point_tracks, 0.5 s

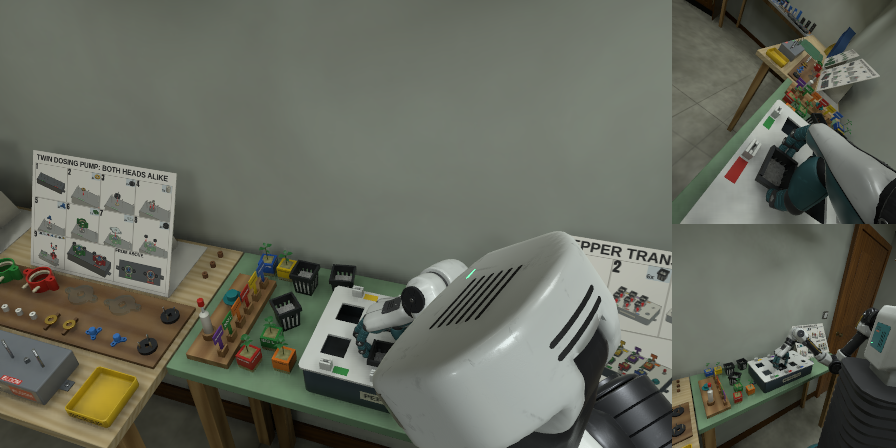R 92 246 1118, 6 78 63, -96 -14 26, 53, tips 15 12 124, 24 80 125, 6 80 126, -10 43 56, -22 42 51. Base. Camera 997, -6 -78 -63
0: (382.5, 308.1, 1.043)
1: (401.5, 354.7, 1.109)
2: (364.6, 347.3, 1.128)
3: (0.015, 0.012, 0.124)
4: (0.024, 0.080, 0.125)
5: (0.006, 0.080, 0.126)
6: (-0.010, 0.043, 0.056)
7: (-0.022, 0.042, 0.051)
base: (0.000, 0.000, 0.000)

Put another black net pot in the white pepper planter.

0: (382.7, 308.3, 1.043)
1: (406.4, 355.9, 1.107)
2: (360.1, 346.5, 1.130)
3: (0.015, 0.004, 0.124)
4: (0.024, 0.090, 0.125)
5: (0.006, 0.090, 0.126)
6: (-0.010, 0.041, 0.061)
7: (-0.021, 0.040, 0.056)
